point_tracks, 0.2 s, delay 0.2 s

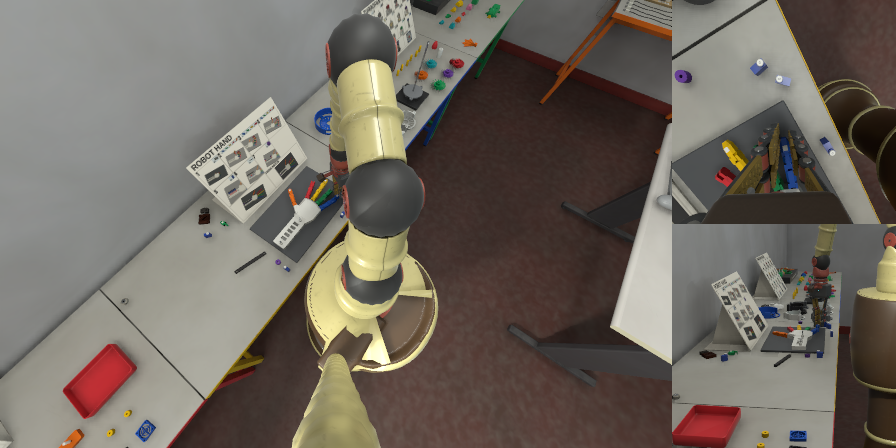R 18 -129 1069, 0 40 91, 47 81 -36, 14. Camera 974, 0 -41 -91
0: (339.9, 175.9, 0.960)
1: (337.4, 189.2, 1.076)
2: (341.3, 195.4, 1.063)

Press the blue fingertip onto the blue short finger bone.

0: (339.7, 176.4, 0.965)
1: (338.1, 190.9, 1.078)
2: (340.3, 194.5, 1.071)
